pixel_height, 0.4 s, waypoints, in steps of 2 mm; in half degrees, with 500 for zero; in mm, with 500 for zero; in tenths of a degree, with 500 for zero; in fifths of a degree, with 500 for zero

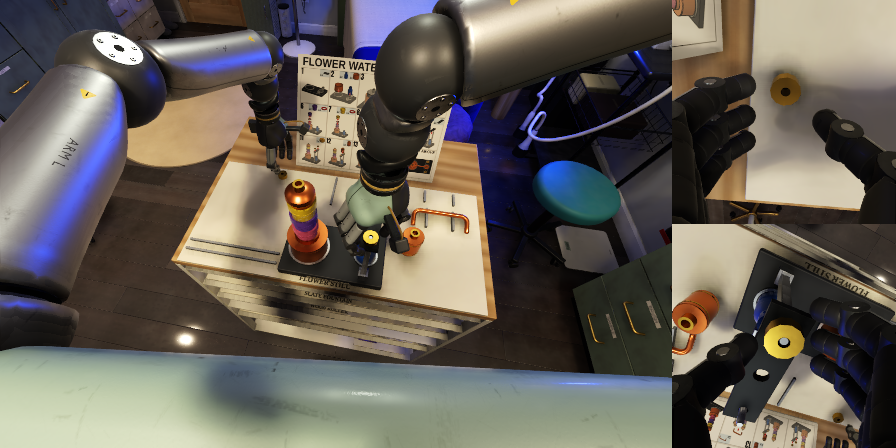R 61 434 250, 0 100 0, -95 0 -30, 37, tips 0 -28 145, 23 26 147, 0 27 146, -23 26 146. L -161 581 574, 0 100 0, -12 0 -99, 40, tips 0 30 145, 23 -28 147, 0 -28 146, -23 -28 147. Base. Head 3 58. Camera 1515, 0 85 53, 100 0 0

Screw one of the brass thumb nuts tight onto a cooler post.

R368235541500394500501t500500500i500500500m500500500r500500500 L278160467500500500501t500501500i500500500m500501500r500500500 B500500500
